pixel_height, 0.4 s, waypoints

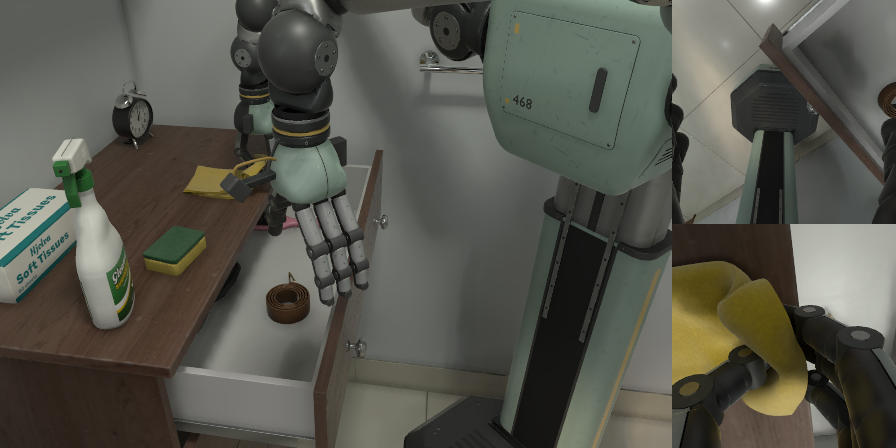R -155 511 1025, 0 100 0, 97 0 -23, 5, tips 0 -11 146, 23 -1 146, 0 11 148, -23 2 145. L -37 380 543, 0 100 0, -58 0 82, 126, tips 0 76 145, 23 -74 147, 0 -74 147, -23 -74 147. Camera 739, 0 53 85, 100 1 0

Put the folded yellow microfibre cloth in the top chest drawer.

R258120334500550501495t500513494i500496498m500489496r500498500 L307251359500500500500
